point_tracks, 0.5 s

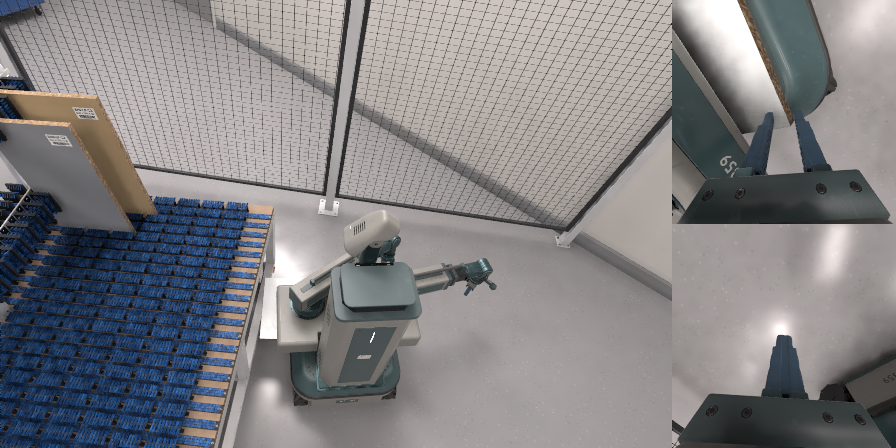R 638 337 2119, -8 60 80, -64 59 -50, 0. L 211 274 2087, -17 85 49, 23 -45 86, 30. Camera 2076, 10 -61 -79
0: (473.7, 279.8, 2.023)
1: (466.6, 290.6, 2.124)
2: (464.6, 293.3, 2.114)
10: (384.5, 259.8, 2.028)
11: (379.6, 277.2, 2.108)
12: (378.1, 283.0, 2.065)

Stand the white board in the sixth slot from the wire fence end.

0: (473.7, 279.8, 2.024)
1: (466.6, 290.6, 2.124)
2: (464.6, 293.3, 2.114)
10: (385.2, 259.6, 2.029)
11: (380.1, 277.2, 2.108)
12: (375.8, 281.7, 2.068)
